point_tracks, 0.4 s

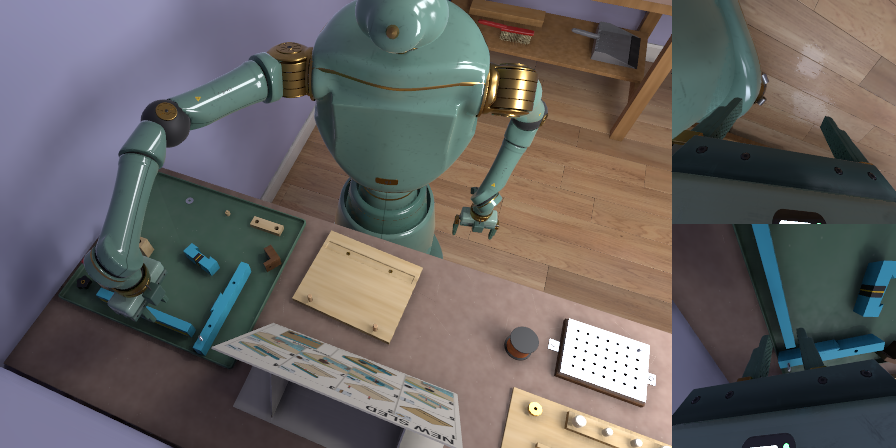R -373 172 1017, 3 53 85, 38 -79 48, 36. L 467 31 1682, 3 53 85, 99 13 -12, 110. Base. Camera 1871, -3 -53 -85
0: (132.9, 281.4, 0.915)
1: (147.3, 318.0, 1.004)
2: (162.2, 294.6, 1.030)
10: (478.9, 213.0, 1.580)
11: (490.7, 234.6, 1.674)
12: (452.1, 229.7, 1.689)
base: (0.000, 0.000, 0.000)

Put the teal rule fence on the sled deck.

0: (116.7, 279.4, 0.952)
1: (131.8, 315.2, 1.040)
2: (146.5, 292.7, 1.067)
